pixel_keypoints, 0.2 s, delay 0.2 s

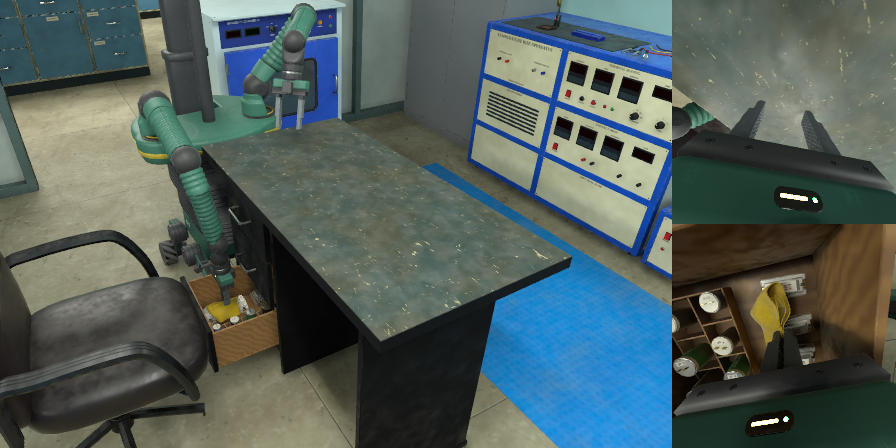R -410 287 1944, 0 84 55, -51 -47 72, 4. L -156 -328 1717, -9 97 24, 97 14 -21, 60. Base. Camera 1370, 0 -84 -55

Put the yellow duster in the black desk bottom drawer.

R385574505390613507389610503 L454295500464353500441349500 B500500500
